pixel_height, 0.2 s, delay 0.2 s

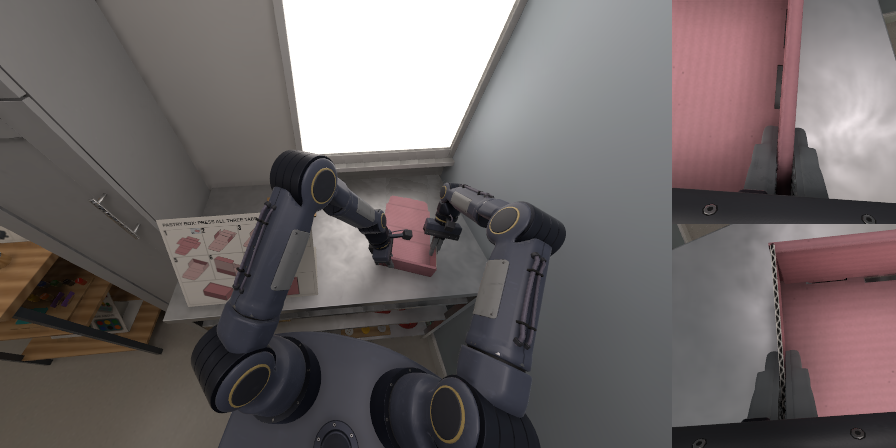R 353 704 423, -12 89 -44, -97 -1 25, 2. L 193 708 383, 41 91 -11, -26 0 -97, 9. Base. Head 12 52. Camera 740, 0 79 62, 100 0 0

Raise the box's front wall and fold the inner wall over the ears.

R432251035500500501513 L390262032500500500499 B500500500
